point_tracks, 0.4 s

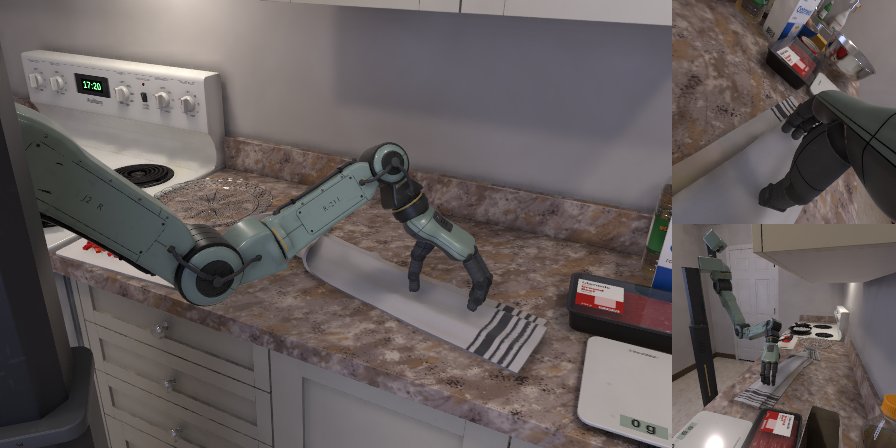R 198 118 1061, -2 90 43, 95 15 -26, 89, tips 19 2 149, 27 110 150, 5 111 150, -16 111 146. Camera 1518, 1 -90 -43
0: (450.2, 228.8, 1.008)
1: (413.8, 282.3, 1.075)
2: (473.5, 292.9, 1.046)
3: (0.019, 0.002, 0.149)
4: (0.027, 0.110, 0.150)
5: (0.005, 0.111, 0.150)
6: (-0.016, 0.111, 0.146)

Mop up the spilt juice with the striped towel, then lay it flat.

0: (457.3, 241.8, 1.018)
1: (421.1, 294.3, 1.085)
2: (480.9, 304.5, 1.056)
